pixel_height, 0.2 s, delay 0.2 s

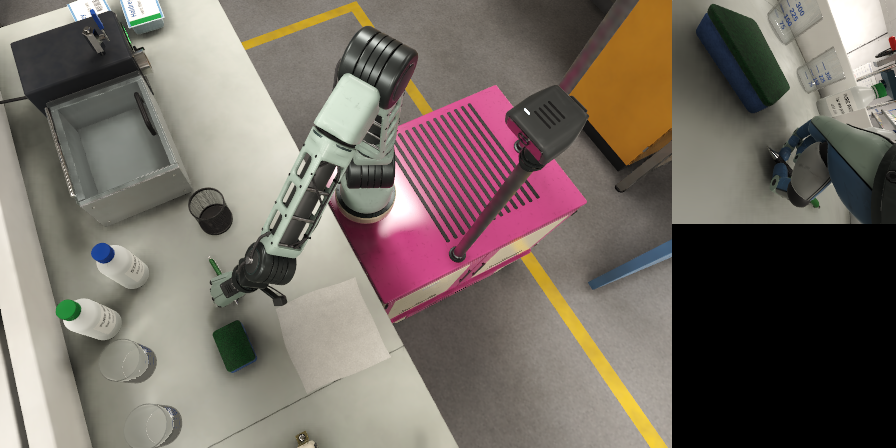R -239 1027 253, -16 95 26, -86 0 -52, 0, tips 14 28 90, 16 45 92, 6 36 57, -8 34 51, -18 34 46. Camera 1027, 1 92 39, 100 -1 0

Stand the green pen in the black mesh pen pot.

R230294000500500500499t501501500i500498499m500500501r500500500l500500500
